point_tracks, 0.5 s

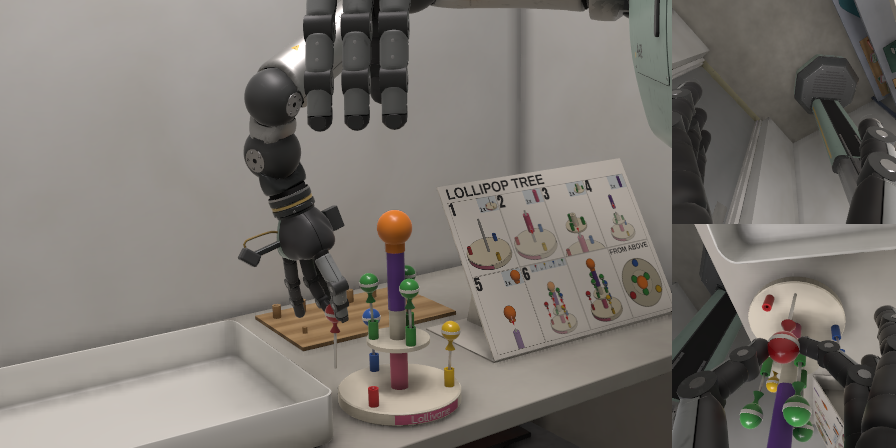R -3 117 1253, 35 92 20, -41 -4 91, 20, tips 0 -20 145, 23 80 145, 0 18 146, -23 77 145. L 24 -91 620, 5 97 23, 15 -24 96, 126, tips 0 76 145, 23 -74 147, 0 -74 147, -23 -74 147. Base. Camera 562, -4 -97 -23
0: (301.7, 228.4, 1.229)
1: (338.8, 309.1, 1.234)
2: (327.0, 305.6, 1.271)
3: (0.000, -0.020, 0.145)
4: (0.023, 0.080, 0.145)
5: (0.000, 0.018, 0.146)
6: (-0.023, 0.077, 0.145)
10: (362.7, -92.6, 0.592)
11: (380.7, 82.0, 0.690)
12: (355.6, 102.8, 0.550)
13: (0.000, 0.076, 0.145)
14: (0.023, -0.074, 0.147)
15: (0.000, -0.074, 0.147)
16: (-0.023, -0.074, 0.147)
base: (0.000, 0.000, 0.000)

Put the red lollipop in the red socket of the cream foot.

0: (334.5, 235.4, 1.189)
1: (371.7, 314.6, 1.214)
2: (359.5, 313.2, 1.233)
3: (0.000, -0.007, 0.140)
4: (0.023, 0.079, 0.145)
5: (0.000, 0.000, 0.139)
10: (363.2, -92.7, 0.592)
11: (380.9, 81.9, 0.690)
12: (355.9, 102.6, 0.550)
